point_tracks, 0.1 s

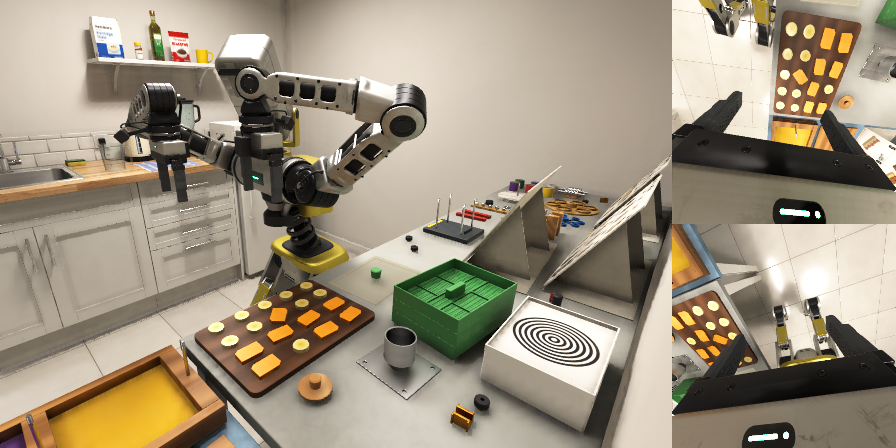R -384 -78 848, -1 94 34, -64 -27 72, 110. L -156 -71 753, -1 94 34, 64 27 -72, 110. Base. Camera 486, 0 -94 -35
0: (164.8, 138.6, 0.807)
1: (182.0, 196.1, 0.802)
2: (164.5, 185.0, 0.895)
10: (256.9, 130.7, 0.711)
11: (277.1, 196.0, 0.706)
12: (246.4, 183.5, 0.799)
base: (0.000, 0.000, 0.000)

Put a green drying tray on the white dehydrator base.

0: (163.3, 139.2, 0.805)
1: (180.7, 196.8, 0.800)
2: (163.3, 185.6, 0.894)
10: (255.5, 131.2, 0.710)
11: (275.9, 196.6, 0.705)
12: (245.3, 184.0, 0.798)
base: (-0.001, 0.000, 0.015)
